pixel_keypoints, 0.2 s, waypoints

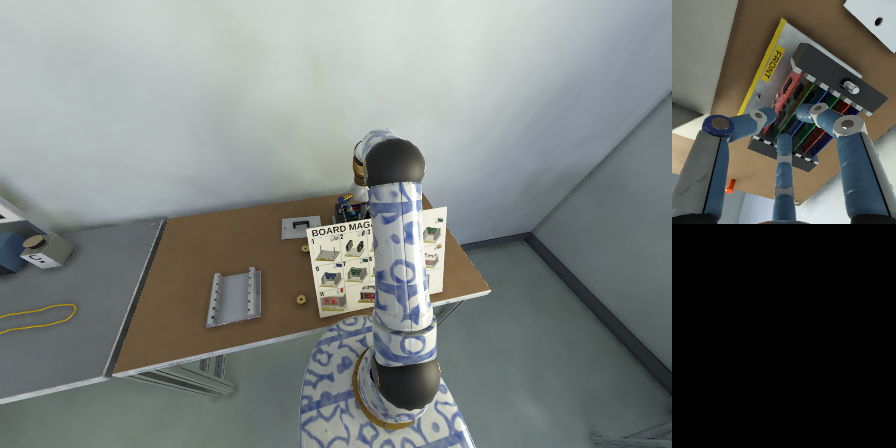R 87 -40 861, -1 67 74, -16 -73 66, 29, tips 0 -18 146, 20 12 148, -22 14 149. Base. Camera 1595, 0 -66 -75

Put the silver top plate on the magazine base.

R515432477513482469511462488t500485500i509505498m491505498
